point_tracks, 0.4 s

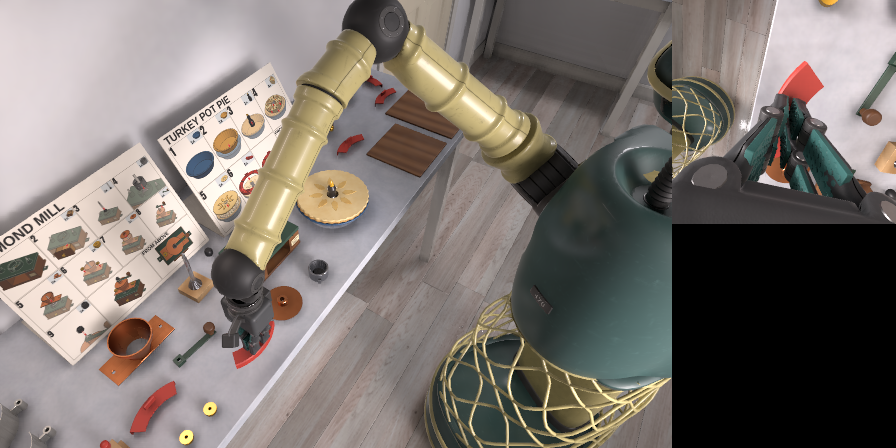R -162 233 943, 0 66 75, -83 -42 37, 4. Base. Camera 1822, 0 -66 -75
0: (246.6, 307.0, 0.853)
1: (259.6, 341.0, 0.939)
2: (250.4, 334.9, 0.948)
base: (0.000, 0.000, 0.000)

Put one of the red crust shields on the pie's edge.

0: (263.7, 280.5, 0.875)
1: (274.0, 315.6, 0.962)
2: (266.6, 310.8, 0.969)
